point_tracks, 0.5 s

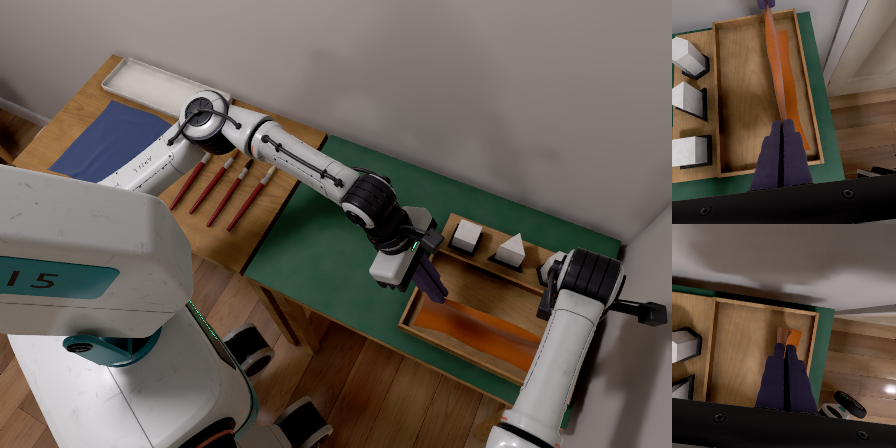R 363 200 812, 22 52 82, -46 80 -39, 2. L 178 121 867, 51 59 63, -47 80 -38, 2. Base. Camera 959, -8 -46 -88
0: (569.8, 319.0, 0.713)
1: (559.7, 339.8, 0.816)
2: (555.8, 352.1, 0.808)
10: (408.5, 254.4, 0.792)
11: (434.6, 298.1, 0.863)
12: (439.5, 287.2, 0.872)
base: (0.000, 0.000, 0.000)

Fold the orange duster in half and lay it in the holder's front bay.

0: (566.3, 300.0, 0.783)
1: (558.3, 320.6, 0.886)
2: (554.4, 332.6, 0.877)
10: (419.1, 242.1, 0.862)
11: (442.3, 283.7, 0.933)
12: (447.2, 273.0, 0.942)
